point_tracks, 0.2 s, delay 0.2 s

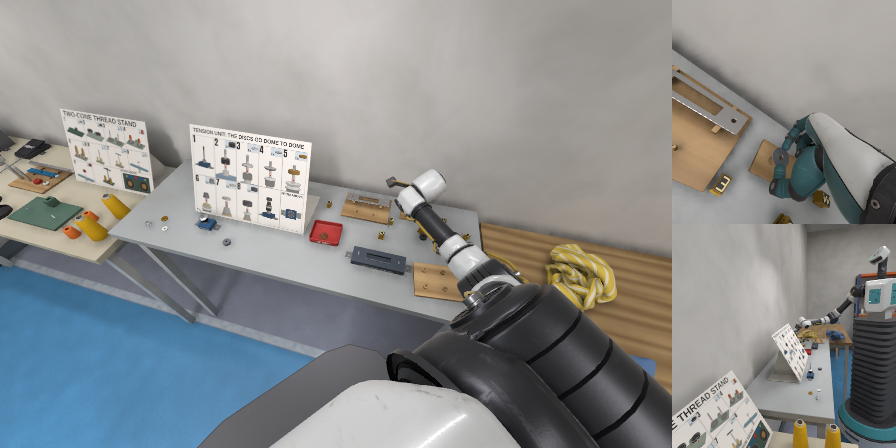R 267 -58 900, 0 64 77, 28 -74 62, 15, tips 17 22 107, 19 60 109, 7 45 63, -10 43 56, -22 41 51. Base. Head -32 50. Camera 688, 0 -64 -77
0: (418.7, 180.8, 0.808)
1: (409.6, 210.2, 0.889)
2: (410.6, 203.4, 0.911)
3: (0.017, 0.022, 0.107)
4: (0.019, 0.060, 0.109)
5: (0.007, 0.045, 0.063)
6: (-0.010, 0.043, 0.056)
7: (-0.022, 0.041, 0.051)
base: (0.000, 0.000, 0.000)
head: (-0.560, 0.873)

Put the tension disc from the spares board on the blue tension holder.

0: (418.9, 176.0, 0.783)
1: (409.9, 205.3, 0.868)
2: (410.2, 201.2, 0.881)
3: (0.017, 0.025, 0.105)
4: (0.020, 0.053, 0.106)
6: (-0.010, 0.043, 0.055)
7: (-0.021, 0.041, 0.051)
